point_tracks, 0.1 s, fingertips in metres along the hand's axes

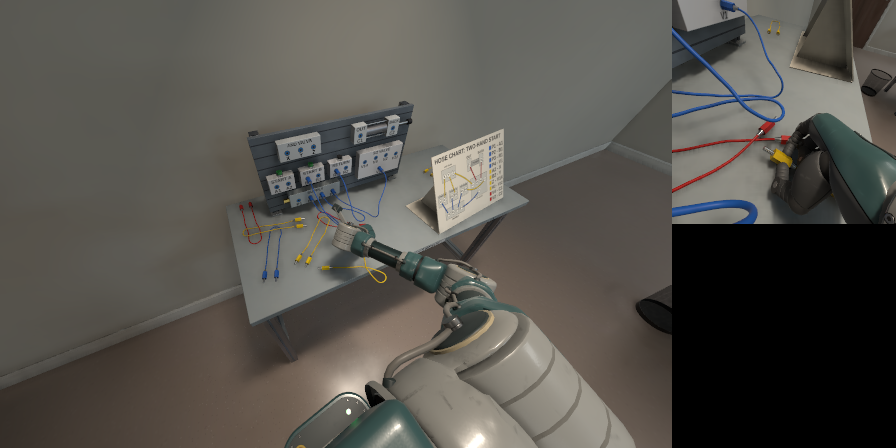R 82 52 873, -19 30 93, 91 -31 28, 2, tips 18 35 106, 18 58 108, 6 45 62, -10 43 56, -22 42 50. Base. Head -33 48. Camera 1450, 0 -67 -74
0: (365.7, 227.4, 0.761)
1: (353.5, 237.1, 0.870)
2: (358.5, 235.3, 0.876)
3 thumb: (0.018, 0.035, 0.106)
4 index: (0.018, 0.058, 0.108)
5 middle: (0.006, 0.045, 0.062)
6 ring: (-0.010, 0.043, 0.056)
7 little: (-0.022, 0.042, 0.050)
base: (0.000, 0.000, 0.000)
head: (-0.577, 0.836)

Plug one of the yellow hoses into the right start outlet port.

0: (365.3, 227.4, 0.764)
1: (353.5, 236.9, 0.873)
2: (358.0, 235.2, 0.879)
3 thumb: (0.018, 0.040, 0.104)
4 index: (0.019, 0.051, 0.104)
5 middle: (0.006, 0.044, 0.063)
6 ring: (-0.010, 0.044, 0.056)
